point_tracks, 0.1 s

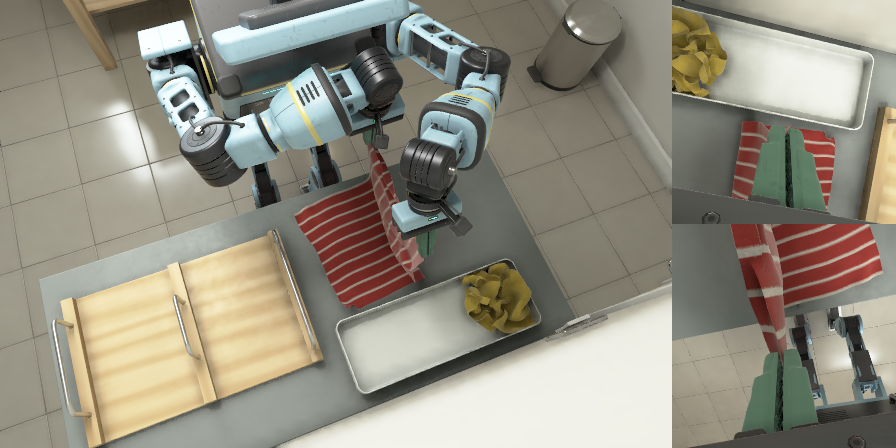R 70 -180 1050, 1 33 94, -94 33 -11, 2. L 167 47 949, 11 68 72, -94 32 -15, 2. Base. Camera 1205, 4 -35 -94
0: (372.4, 104.0, 0.937)
1: (373.7, 134.5, 1.051)
2: (363.7, 137.9, 1.048)
10: (425.8, 202.5, 0.863)
11: (419.3, 249.9, 0.948)
12: (429.8, 246.1, 0.951)
base: (0.000, 0.000, 0.000)

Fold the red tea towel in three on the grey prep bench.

0: (364.6, 107.5, 0.940)
1: (365.2, 138.6, 1.054)
2: (355.9, 141.6, 1.051)
10: (415.7, 207.8, 0.865)
11: (410.3, 254.0, 0.952)
12: (420.0, 250.6, 0.955)
